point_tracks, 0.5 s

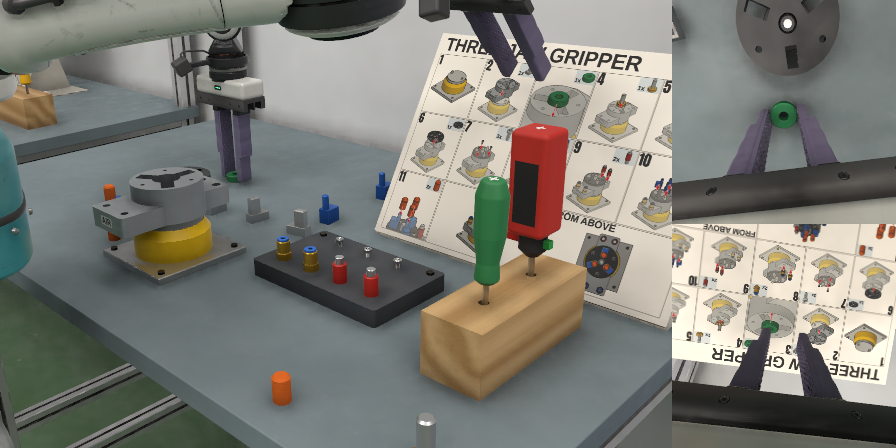R 227 -192 912, 50 49 71, -70 -24 67, 35. L -176 -93 1329, 3 93 37, -70 -24 67, 34. Base. Camera 414, -3 -93 -37
0: (487.2, -6.0, 0.827)
1: (543.1, 66.8, 0.894)
2: (503.4, 62.1, 0.930)
10: (229.9, 102.9, 1.285)
11: (226.0, 167.3, 1.347)
12: (244.8, 173.3, 1.311)
base: (0.000, 0.000, 0.000)

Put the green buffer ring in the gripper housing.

0: (487.2, -6.1, 0.827)
1: (543.0, 66.7, 0.894)
2: (503.4, 62.0, 0.930)
10: (229.3, 90.5, 1.277)
11: (227.0, 156.4, 1.336)
12: (242.5, 161.1, 1.306)
